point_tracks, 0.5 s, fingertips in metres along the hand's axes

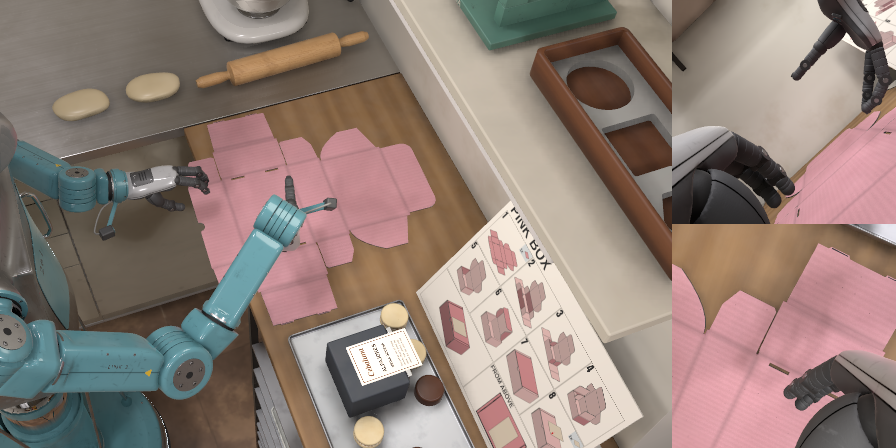R -89 -29 1614, -5 -57 82, -4 82 56, 96, tips 15 -12 123, 21 106 124, 4 106 125. L -286 -54 1689, 54 28 79, -77 54 34, 51, tips 15 -13 125, 21 -79 126, 4 -79 126. Base. Camera 2353, 6 -55 -83
0: (287.7, 245.1, 1.515)
1: (288.0, 181.6, 1.581)
2: (287.4, 232.9, 1.646)
3 thumb: (0.015, -0.012, 0.123)
4 index: (0.021, 0.106, 0.124)
5 middle: (0.004, 0.106, 0.125)
10: (146.6, 176.0, 1.594)
11: (177.6, 205.6, 1.701)
12: (203.2, 185.8, 1.677)
13 thumb: (0.015, -0.013, 0.125)
14 index: (0.021, -0.079, 0.126)
15 middle: (0.004, -0.079, 0.126)
base: (0.000, 0.000, 0.000)

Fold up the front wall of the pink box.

0: (277.9, 245.4, 1.554)
1: (278.5, 184.9, 1.624)
2: (278.5, 236.0, 1.686)
10: (146.9, 190.9, 1.630)
11: (180.3, 217.0, 1.736)
12: (203.7, 197.6, 1.709)
13 thumb: (0.015, -0.014, 0.125)
14 index: (0.020, -0.079, 0.126)
15 middle: (0.004, -0.079, 0.125)
